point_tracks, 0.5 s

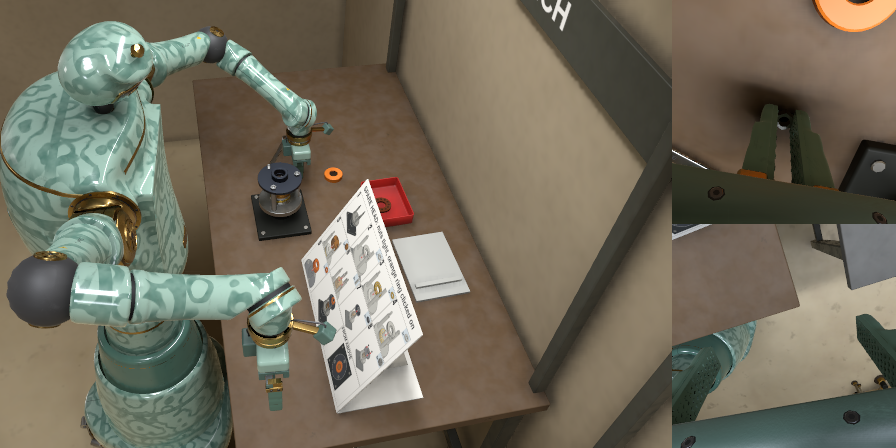R -104 244 1082, -4 67 74, 13 74 -66, 110. L -105 -148 1848, -5 67 74, 19 73 -65, 12. Base. Camera 1290, 5 -67 -74
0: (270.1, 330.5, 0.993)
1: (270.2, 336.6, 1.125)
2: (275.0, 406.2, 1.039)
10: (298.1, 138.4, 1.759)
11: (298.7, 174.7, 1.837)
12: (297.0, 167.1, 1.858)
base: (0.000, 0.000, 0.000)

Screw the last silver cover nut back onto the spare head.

0: (270.1, 330.6, 0.993)
1: (270.2, 336.7, 1.125)
2: (275.0, 406.3, 1.039)
10: (294.8, 118.7, 1.688)
11: (295.8, 156.6, 1.769)
12: (293.4, 150.1, 1.786)
